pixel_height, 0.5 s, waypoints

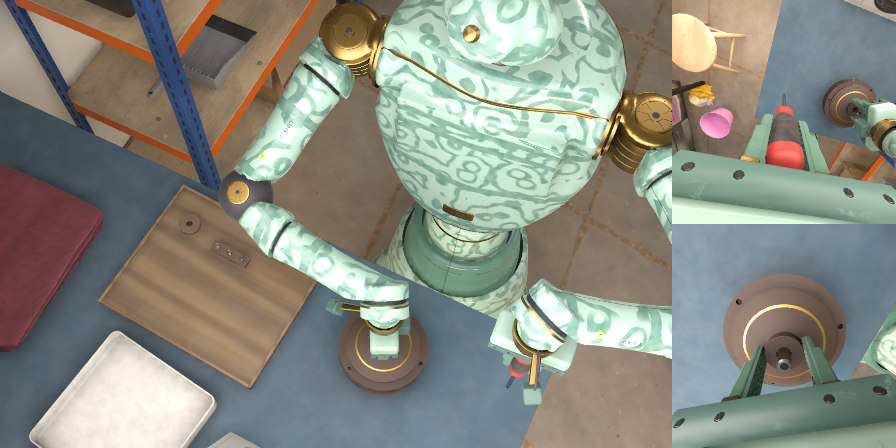R 32 1458 472, 0 100 0, 0 0 100, 45. L 234 1223 360, 0 100 0, -92 0 40, 29. Base. Camera 1545, -3 90 44, 100 4 0

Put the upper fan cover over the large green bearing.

R382342076500500500490 L521361322500500500490 B500500500
